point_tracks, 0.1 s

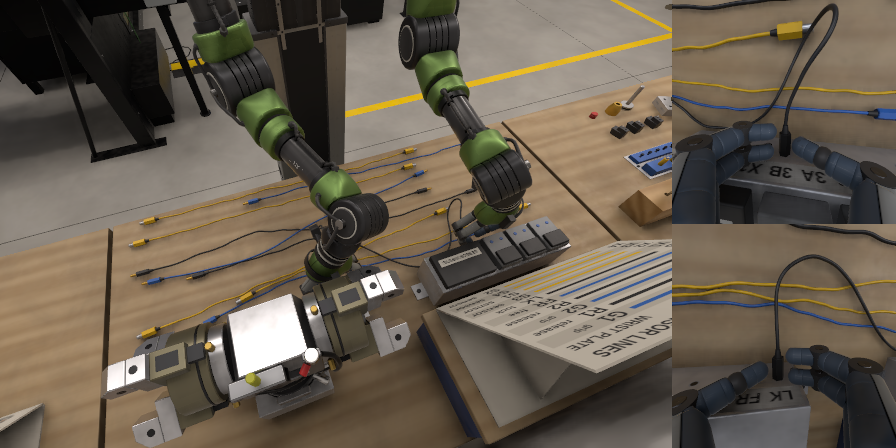R 1 125 685, 12 46 88, 88 -45 11, 17, tips 0 -24 128, 12 10 131, -12 11 131. L 317 31 746, -15 54 83, 95 -15 27, 15, tips 0 16 128, 12 -15 131, -12 -16 132. Base. Camera 691, -1 -55 -84
0: (327.2, 261.3, 0.580)
1: (327.7, 284.7, 0.683)
2: (342.8, 276.6, 0.687)
3: (0.000, -0.024, 0.128)
4: (0.012, 0.010, 0.131)
5: (-0.012, 0.011, 0.131)
10: (498.2, 206.2, 0.646)
11: (475.2, 234.8, 0.750)
12: (462.8, 237.2, 0.741)
13: (0.000, 0.016, 0.128)
14: (0.012, -0.015, 0.131)
15: (-0.012, -0.016, 0.132)
base: (0.000, 0.000, 0.000)

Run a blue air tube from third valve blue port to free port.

0: (307.6, 252.8, 0.570)
1: (308.0, 280.1, 0.671)
2: (327.7, 270.3, 0.677)
3: (0.000, -0.024, 0.129)
4: (0.012, 0.020, 0.131)
5: (-0.012, 0.020, 0.131)
10: (501.2, 192.8, 0.643)
11: (480.5, 223.5, 0.747)
12: (465.6, 226.5, 0.737)
13: (0.000, 0.020, 0.129)
14: (0.012, -0.019, 0.131)
15: (-0.012, -0.020, 0.131)
